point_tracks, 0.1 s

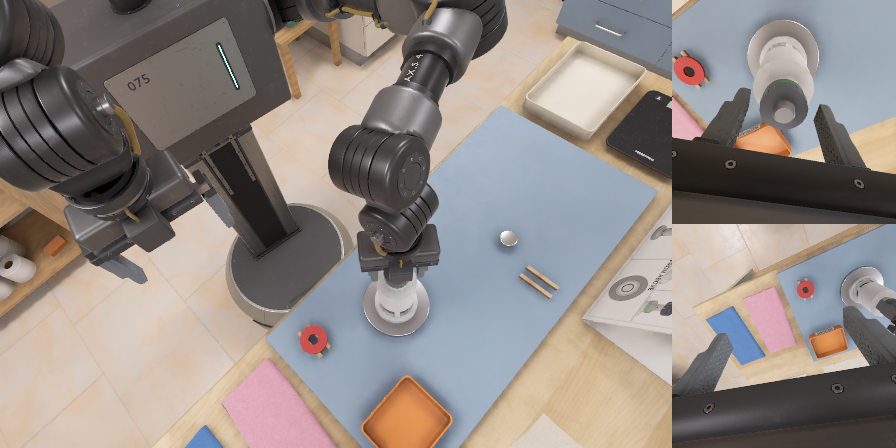R -185 24 478, 12 45 88, 81 -56 17, 110. L 101 78 656, 13 45 88, 99 -11 -9, 64. Base. Camera 840, -12 -45 -88
0: (120.9, 191.2, 0.372)
1: (131.9, 274.6, 0.467)
2: (227.2, 213.5, 0.489)
10: (396.7, 240.7, 0.549)
11: (422.0, 268.0, 0.652)
12: (370.7, 272.9, 0.659)
base: (0.000, 0.000, 0.000)

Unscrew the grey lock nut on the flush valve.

0: (120.8, 191.0, 0.372)
1: (131.8, 274.6, 0.467)
2: (227.2, 213.4, 0.489)
10: (396.8, 240.5, 0.550)
11: (422.2, 275.2, 0.647)
12: (371.2, 265.9, 0.665)
